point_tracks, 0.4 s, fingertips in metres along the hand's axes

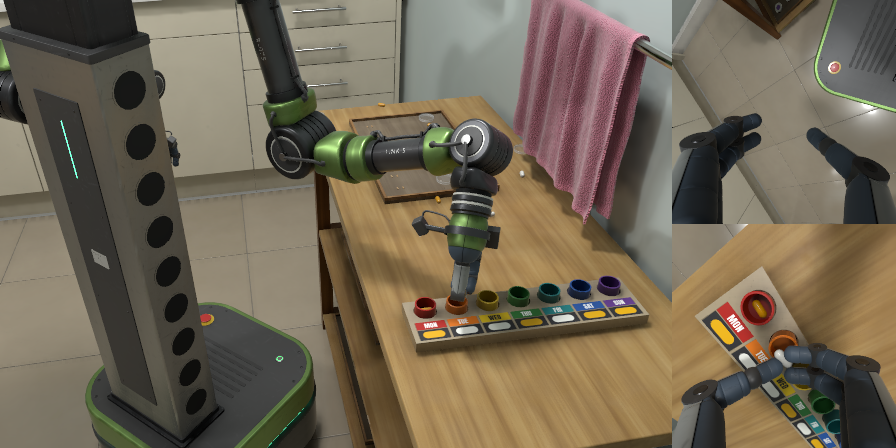R 199 112 1035, 3 83 55, 31 -53 79, 1, tips 0 -10 129, 12 9 131, -12 7 130. L -438 -138 1660, 18 61 77, -42 76 -50, 49, tips 0 34 146, 12 -33 147, -12 -33 147. Base. Camera 1482, -3 -83 -55
0: (466.9, 230.8, 0.969)
1: (459.5, 297.3, 1.027)
2: (461.6, 289.3, 1.043)
3 thumb: (0.000, -0.010, 0.129)
4 index: (0.012, 0.009, 0.131)
5 middle: (-0.012, 0.007, 0.130)
10: (143.8, 135.3, 1.567)
11: (155.4, 178.7, 1.643)
12: (170.4, 159.2, 1.677)
13 thumb: (0.000, 0.034, 0.146)
14 index: (0.012, -0.033, 0.147)
15 middle: (-0.012, -0.033, 0.147)
base: (0.000, 0.000, 0.000)

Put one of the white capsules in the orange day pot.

0: (465.7, 236.7, 0.975)
1: (458.4, 302.4, 1.034)
2: (460.4, 294.6, 1.049)
3 thumb: (0.000, -0.008, 0.128)
4 index: (0.012, 0.007, 0.130)
5 middle: (-0.012, 0.008, 0.130)
